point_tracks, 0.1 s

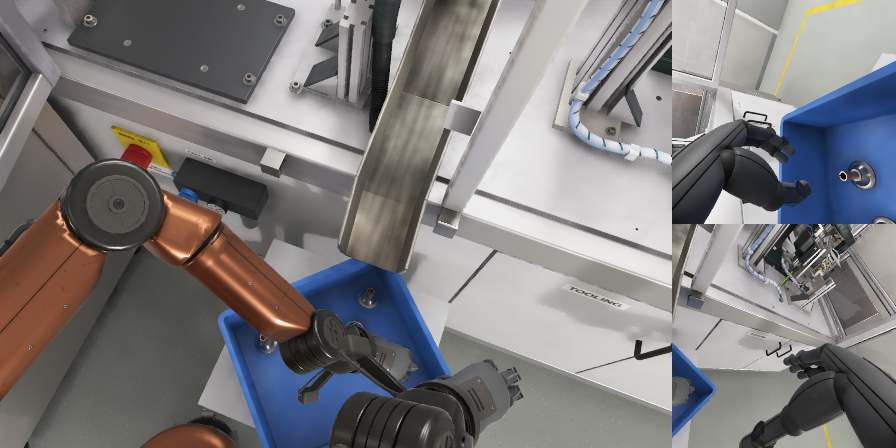R 127 180 558, -2 39 92, 91 -37 18, 81, tips 13 -10 103, 18 89 104, 3 90 105, -11 90 102. L 84 221 854, 10 11 99, -94 -33 13, 31, tips 13 -17 104, 20 -61 105, 6 -61 105, -8 -34 55. Camera 1650, 2 -39 -92
0: (486.5, 378.4, 0.448)
1: (412.3, 411.7, 0.549)
2: (494.6, 371.5, 0.567)
3: (0.013, -0.010, 0.103)
4: (0.018, 0.089, 0.104)
5: (0.003, 0.090, 0.105)
6: (-0.011, 0.090, 0.102)
10: (386.6, 371.0, 0.735)
11: (371.8, 352.7, 0.857)
12: (401.5, 364.0, 0.851)
13: (0.013, -0.017, 0.104)
14: (0.020, -0.061, 0.105)
15: (0.006, -0.061, 0.105)
16: (-0.008, -0.034, 0.055)

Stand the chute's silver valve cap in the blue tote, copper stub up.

0: (486.4, 378.5, 0.448)
1: (412.3, 411.7, 0.549)
2: (494.6, 371.6, 0.567)
10: (388.6, 371.0, 0.698)
11: (372.6, 352.0, 0.819)
12: (403.6, 363.8, 0.813)
